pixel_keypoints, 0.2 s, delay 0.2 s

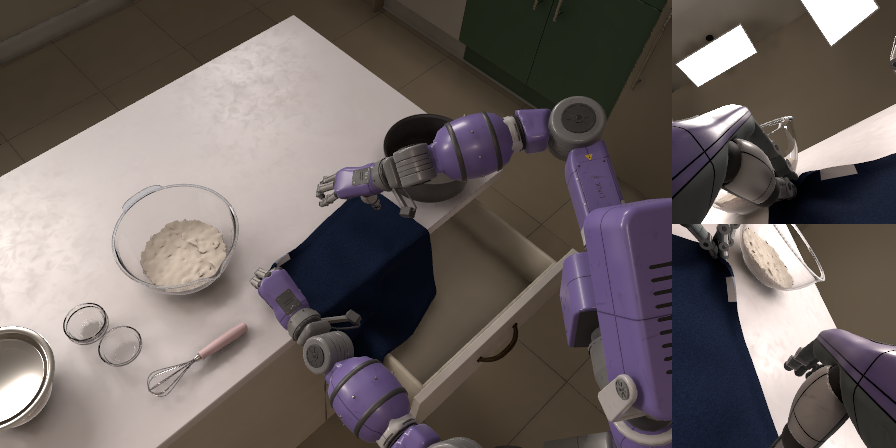R 29 -45 1352, -6 31 95, -99 -10 -3, 96, tips 15 -12 123, 21 104 125, 4 107 125, -12 107 122. L -133 107 1266, -42 -14 90, 48 80 35, 0, tips 13 -40 125, 20 -50 126, 3 -49 126, -12 -47 122. Camera 2047, 0 -57 -82

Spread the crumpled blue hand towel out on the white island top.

R525486475541499485488508473t500500500i500502500m500499500r500499500 L454600500436586501429571499t505472488i499518492m502509495r500499500
